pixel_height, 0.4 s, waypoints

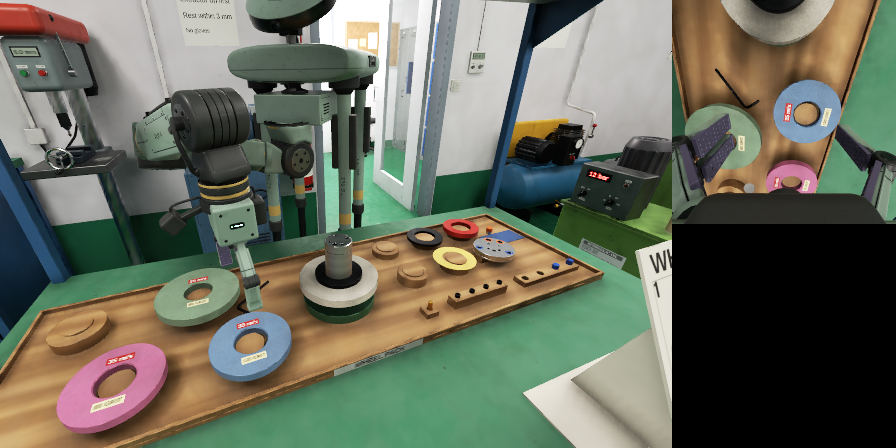R -149 297 383, 0 100 1, 48 0 -87, 120. Base. Camera 418, -1 45 89, 100 1 0

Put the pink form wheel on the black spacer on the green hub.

R146337086500507501500 B500500500
